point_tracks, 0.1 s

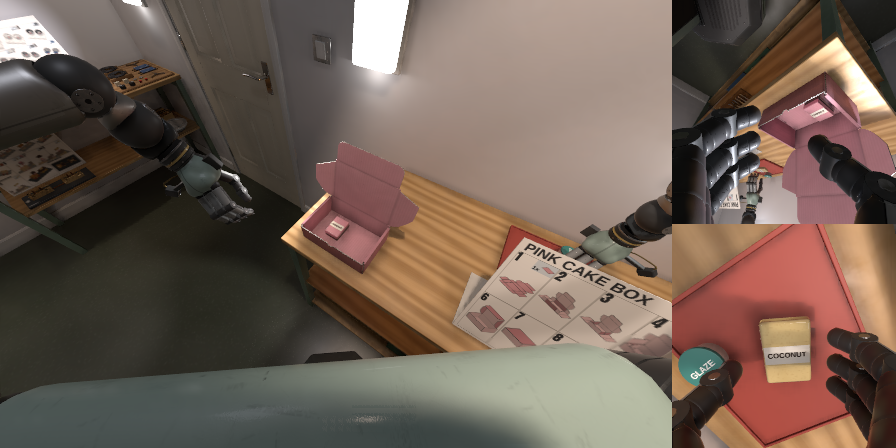R 699 120 666, 0 58 81, -87 40 -28, 71, tips 0 -45 145, 23 44 147, 0 44 147, -23 44 147. L -225 -45 541, 50 54 68, -8 -75 65, 39, tips 0 30 145, 23 -28 147, 0 -28 146, -23 -28 146. Base. Head -4 54. Camera 1502, 0 -59 -81
0: (610.3, 242.6, 0.569)
1: (578.7, 256.5, 0.679)
2: (561.1, 270.2, 0.653)
3: (0.000, -0.045, 0.145)
4: (0.023, 0.044, 0.147)
5: (0.000, 0.044, 0.147)
6: (-0.023, 0.044, 0.147)
10: (195.9, 169.6, 0.459)
11: (244.1, 196.0, 0.560)
12: (239.3, 213.3, 0.521)
13: (0.000, 0.030, 0.145)
14: (0.023, -0.028, 0.147)
15: (0.000, -0.028, 0.146)
16: (-0.023, -0.028, 0.146)
base: (0.000, 0.000, 0.000)
head: (-0.068, 0.941)

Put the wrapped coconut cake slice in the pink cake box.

0: (609.6, 242.6, 0.570)
1: (578.1, 256.5, 0.680)
2: (560.5, 270.2, 0.654)
4: (0.023, 0.043, 0.147)
10: (196.2, 169.5, 0.460)
11: (244.4, 195.9, 0.560)
12: (239.5, 213.2, 0.521)
